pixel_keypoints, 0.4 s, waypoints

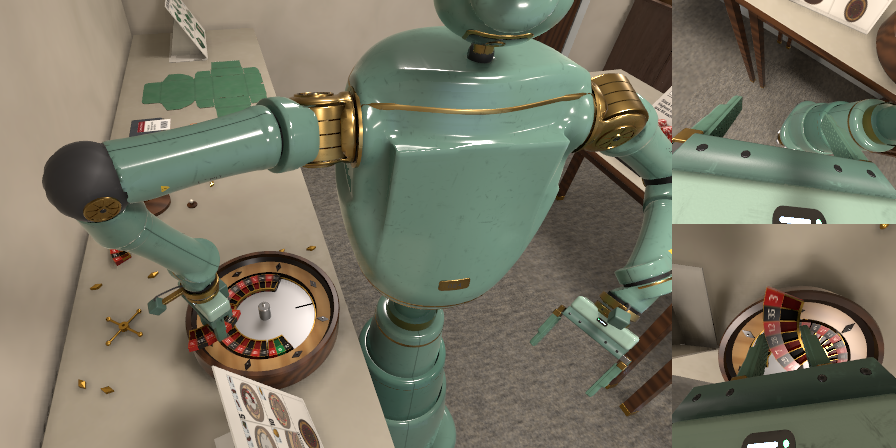R -258 216 902, -2 73 68, -72 -48 50, 45. L 425 262 800, -55 79 26, -56 -58 59, 110. Base. Camera 1754, 3 -73 -68

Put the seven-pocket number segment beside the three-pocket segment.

R441565570461623570440616551 L770636500 B500500500
